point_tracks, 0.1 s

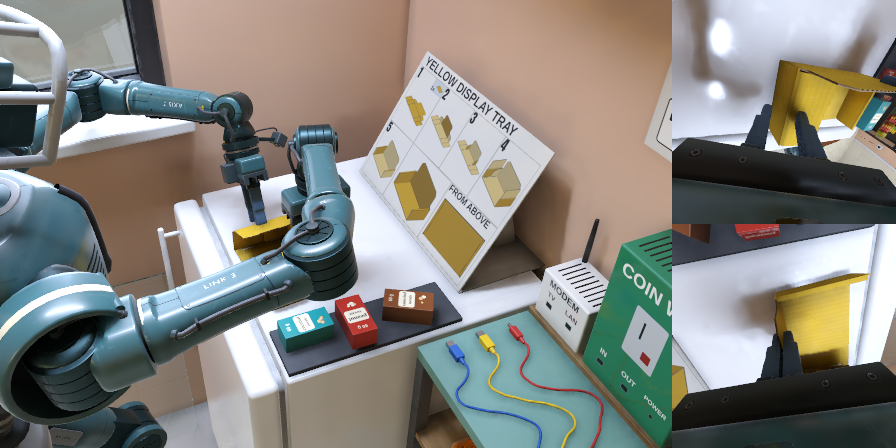R -34 32 1253, -1 77 64, -89 29 -35, 1. L -152 -14 1347, 19 95 25, 39 16 -91, 31. Base. Camera 893, 1 -78 -63
0: (315.0, 187.2, 1.177)
1: (321.2, 239.3, 1.257)
2: (310.5, 242.8, 1.249)
10: (242.4, 155.0, 1.317)
11: (260.2, 217.7, 1.324)
12: (252.5, 213.7, 1.370)
base: (0.000, 0.000, 0.000)

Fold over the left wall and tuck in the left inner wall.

0: (314.2, 188.8, 1.181)
1: (320.1, 241.3, 1.260)
2: (310.1, 244.5, 1.253)
10: (247.1, 161.0, 1.289)
11: (263.4, 224.7, 1.311)
12: (254.7, 216.9, 1.356)
